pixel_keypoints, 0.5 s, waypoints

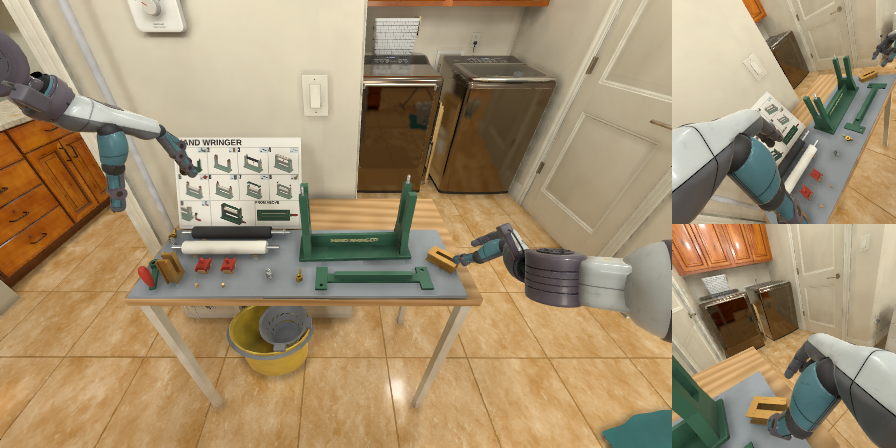R 344 69 701, -44 23 87, 76 -43 49, 44, tips 22 14 153, 21 102 155, 8 55 93. L -341 -76 514, 0 79 62, -47 55 -69, 119, tips 21 14 152, 30 -130 154, 6 -130 154. Base. Head -4 38. Camera 589, 0 -79 -62

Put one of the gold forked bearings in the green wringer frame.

R680554547625568528636546537t500500500i500500500m500500500 L290342498282465498351417499t500500500i500500500m500500500 B500499500
